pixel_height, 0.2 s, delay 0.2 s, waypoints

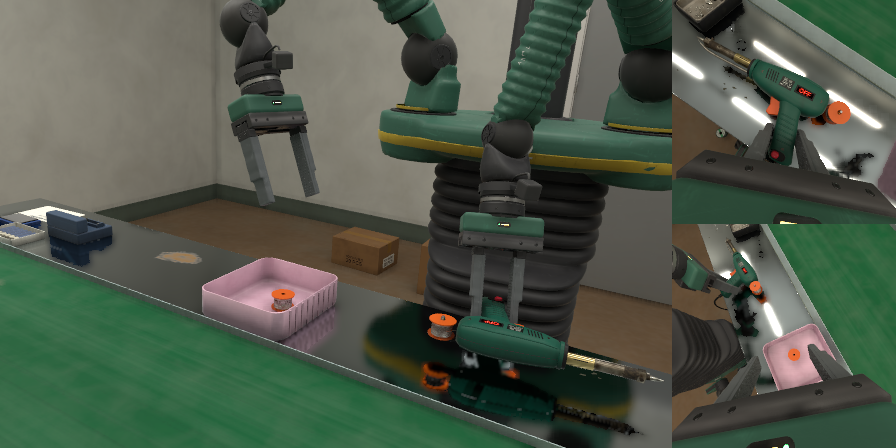R -60 190 774, 31 91 -28, -67 0 -74, 80. L 244 335 689, -6 92 -38, -99 0 14, 38. Camera 373, 2 29 96, 100 -5 0

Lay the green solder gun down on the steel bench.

R288191182 L475306049499500501490
